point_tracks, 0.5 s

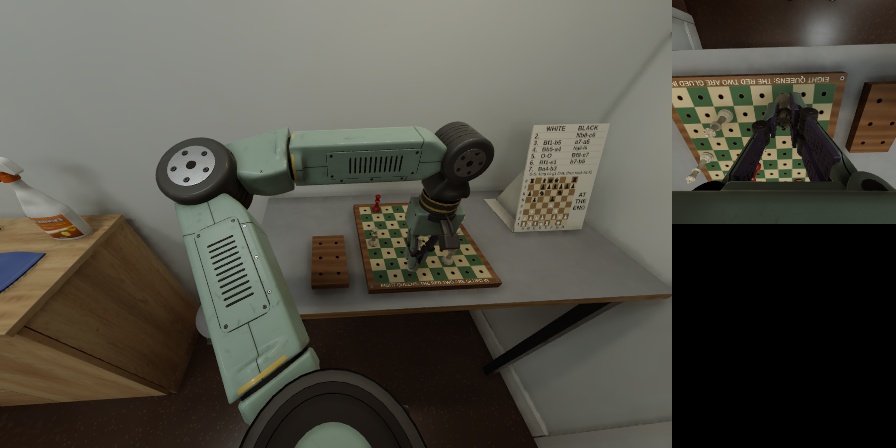R 179 73 499, -1 73 68, -100 1 -2, 14. Base. Camera 487, 0 -73 -68
0: (431.8, 215.0, 0.417)
1: (423.0, 255.5, 0.499)
2: (407.9, 255.7, 0.498)
base: (0.000, 0.000, 0.000)

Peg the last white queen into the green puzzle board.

0: (430.8, 219.7, 0.426)
1: (421.5, 258.6, 0.508)
2: (409.0, 258.9, 0.508)
